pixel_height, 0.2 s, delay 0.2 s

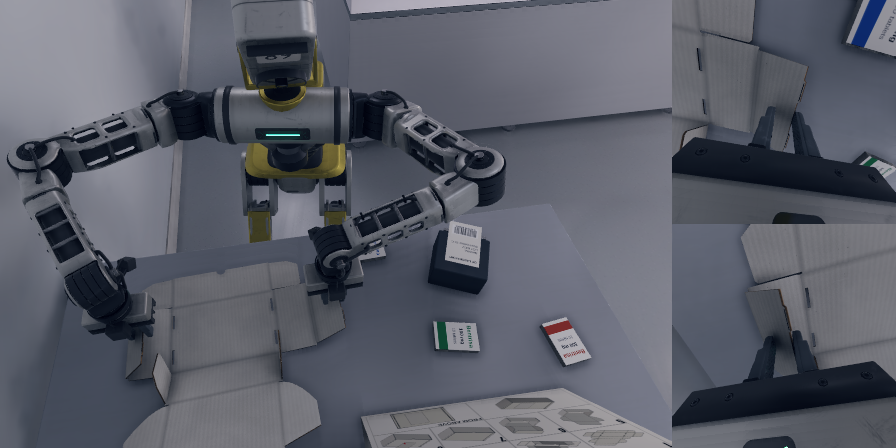R -390 821 303, 0 100 0, 98 0 20, 25. L 4 822 384, 1 100 1, 98 -1 20, 25. Base. Camera 887, 1 82 57, 100 -1 0

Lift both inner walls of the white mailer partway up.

R140331066500499500490 L331296066499500501475 B500500500
